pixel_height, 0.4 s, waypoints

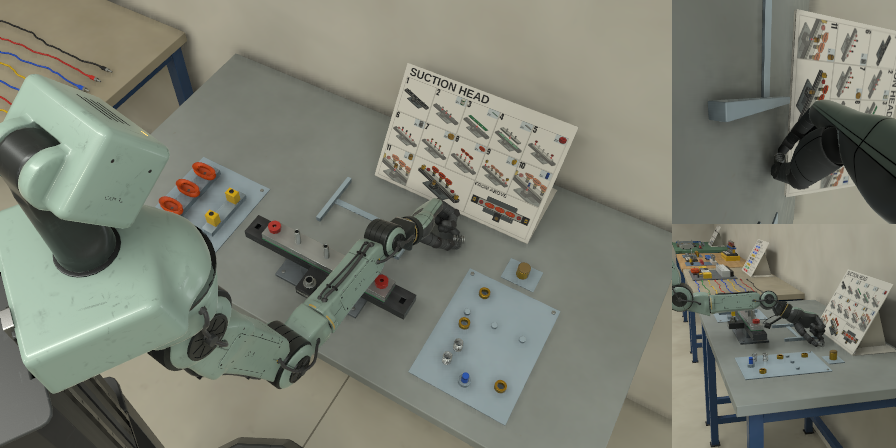R 234 1309 901, 76 64 -6, 8 -1 100, 6, tips 19 38 149, 21 74 151, 8 52 90, -13 49 79. Base. Camera 1326, -3 81 59, 100 4 0

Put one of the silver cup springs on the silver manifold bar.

R453237015500500500494t502515495i503484494m500499496r500500497
